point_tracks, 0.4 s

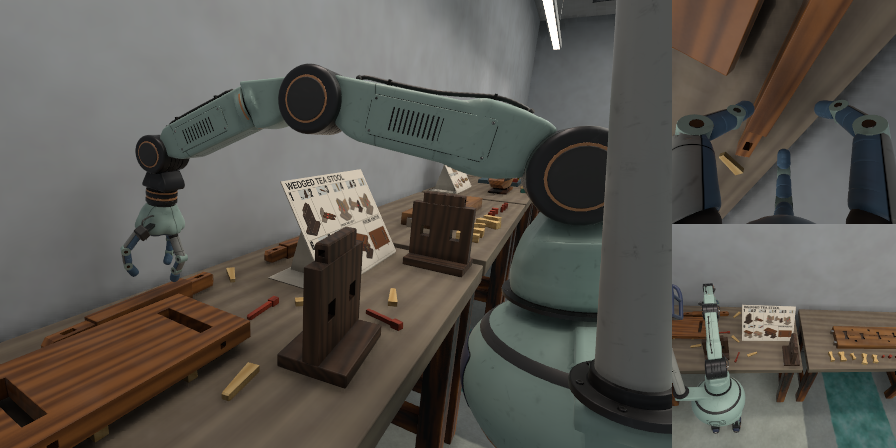R -384 96 823, -18 93 31, -87 -30 39, 77, tips 0 -46 147, 41 24 146, -40 23 146. Base. Camera 399, 4 -97 -25
0: (160.1, 215.0, 0.786)
1: (173.9, 274.7, 0.804)
2: (143.2, 259.5, 0.842)
3: (0.000, -0.046, 0.147)
4: (0.041, 0.024, 0.146)
5: (-0.040, 0.023, 0.146)
base: (0.000, 0.000, 0.000)

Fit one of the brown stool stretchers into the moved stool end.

0: (161.1, 221.2, 0.789)
1: (174.7, 280.6, 0.808)
2: (144.0, 265.1, 0.846)
